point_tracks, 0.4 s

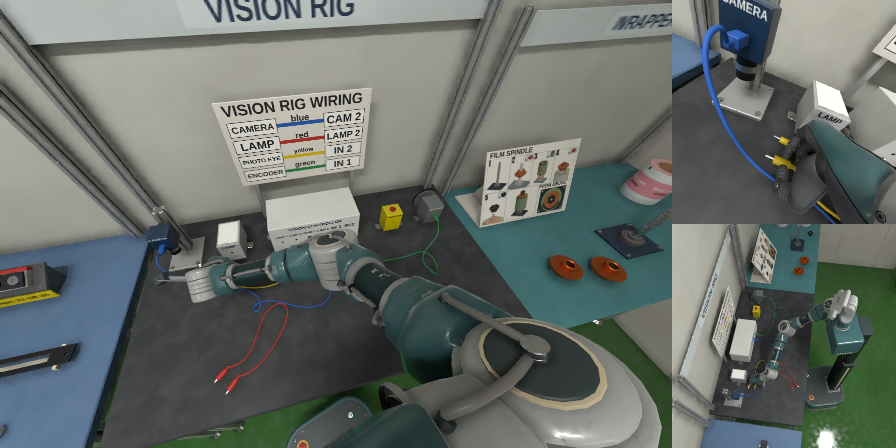R -373 177 762, -26 63 73, -9 -77 64, 1, tips 18 34 106, 19 56 108, 7 44 65, -10 41 58, -21 41 52. Base. Camera 712, 0 -64 -77
0: (211.8, 259.3, 0.674)
1: (215.3, 282.5, 0.755)
2: (216.8, 276.3, 0.768)
3: (0.018, 0.034, 0.106)
4: (0.019, 0.056, 0.108)
5: (0.007, 0.044, 0.065)
6: (-0.010, 0.041, 0.058)
7: (-0.021, 0.041, 0.052)
base: (0.000, 0.000, 0.000)

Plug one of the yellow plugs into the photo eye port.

0: (211.1, 258.4, 0.670)
1: (214.7, 281.8, 0.751)
2: (216.2, 275.8, 0.764)
3: (0.018, 0.037, 0.104)
4: (0.019, 0.052, 0.106)
6: (-0.010, 0.043, 0.057)
